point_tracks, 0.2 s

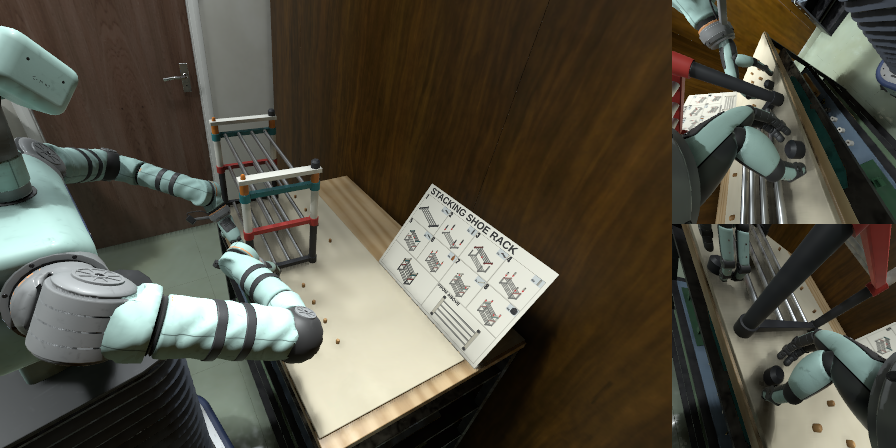R -197 177 1001, -7 80 60, 53 -48 70, 42, tips 12 12 105, 20 67 106, 6 66 105. L -306 80 1118, 13 67 73, -68 -47 56, 42, tips 13 -12 104, 20 -67 105, 6 -66 105. Base. Camera 783, 7 -80 -60
0: (263.2, 254.0, 0.929)
1: (258.0, 292.5, 0.979)
2: (272.6, 279.2, 1.023)
3: (0.012, 0.012, 0.105)
4: (0.020, 0.067, 0.106)
5: (0.006, 0.066, 0.105)
10: (224.3, 222.9, 1.031)
11: (233.0, 243.4, 1.136)
12: (243.4, 253.4, 1.101)
13: (0.013, -0.012, 0.104)
14: (0.020, -0.067, 0.105)
15: (0.006, -0.066, 0.105)
base: (0.000, 0.000, 0.000)

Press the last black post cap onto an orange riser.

0: (263.2, 253.9, 0.929)
1: (258.0, 292.4, 0.979)
2: (272.6, 279.1, 1.022)
5: (0.005, 0.067, 0.105)
10: (224.3, 222.9, 1.031)
11: (233.0, 243.3, 1.136)
12: (243.3, 253.3, 1.101)
13: (0.013, -0.013, 0.104)
